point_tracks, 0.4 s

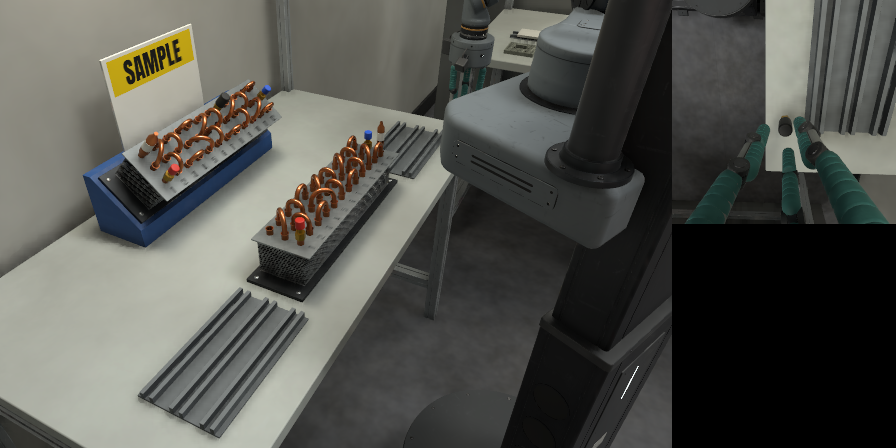R 323 -284 1378, 0 80 60, -95 18 -24, 37. Base. Camera 678, 0 -80 -60
0: (467.3, 67.5, 1.307)
1: (470.2, 111.6, 1.385)
2: (450.4, 114.4, 1.371)
base: (0.000, 0.000, 0.000)

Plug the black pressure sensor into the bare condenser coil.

0: (464.5, 76.5, 1.322)
1: (467.7, 119.5, 1.401)
2: (448.2, 122.5, 1.387)
